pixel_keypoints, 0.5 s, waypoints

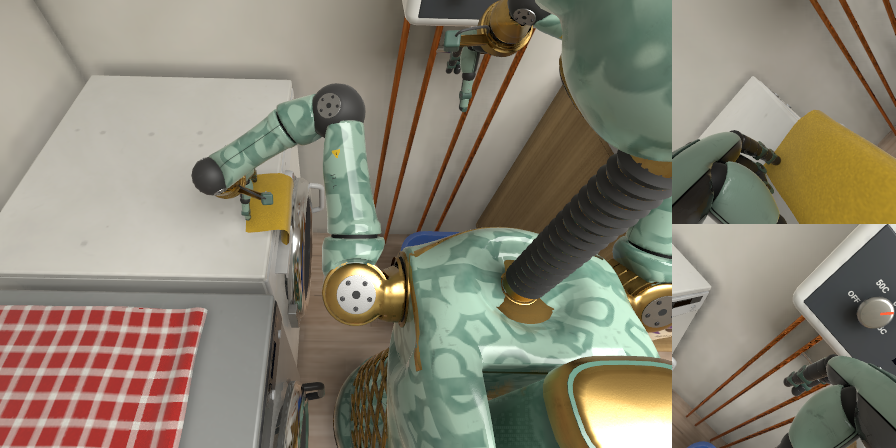R 199 -225 575, -2 56 83, 1 -83 56, 81, tips 13 -10 103, 18 89 104, 3 90 105. L -176 -55 728, -2 55 83, -1 83 -55, 58, tips 14 7 102, 13 -89 103, 5 -37 62. Camera 1439, 2 -56 -83

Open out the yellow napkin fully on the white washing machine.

R647175499 L398403487412481503412437490t501499500i500500500m500501500
